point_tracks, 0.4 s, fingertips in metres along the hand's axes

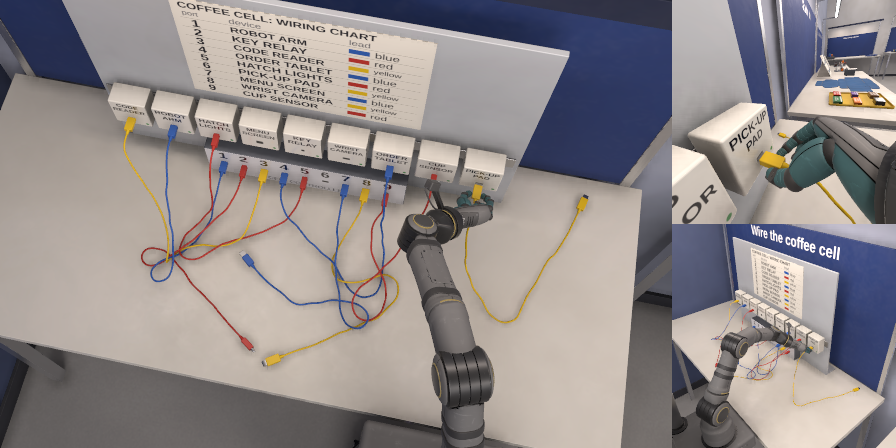R 285 -57 1709, 15 -46 87, 98 19 -7, 9, tips 13 23 104, 13 54 106, 5 37 62. Base. Camera 1755, 0 -37 -93
0: (475.1, 222.4, 1.604)
1: (468.5, 193.7, 1.710)
2: (482.8, 196.5, 1.708)
3 thumb: (0.013, 0.023, 0.104)
4 index: (0.013, 0.054, 0.106)
5 middle: (0.005, 0.037, 0.062)
base: (0.000, 0.000, 0.000)

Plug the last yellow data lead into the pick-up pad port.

0: (474.9, 222.5, 1.604)
1: (470.5, 194.3, 1.710)
2: (480.3, 196.2, 1.708)
3 thumb: (0.013, 0.028, 0.103)
4 index: (0.013, 0.046, 0.104)
5 middle: (0.005, 0.036, 0.062)
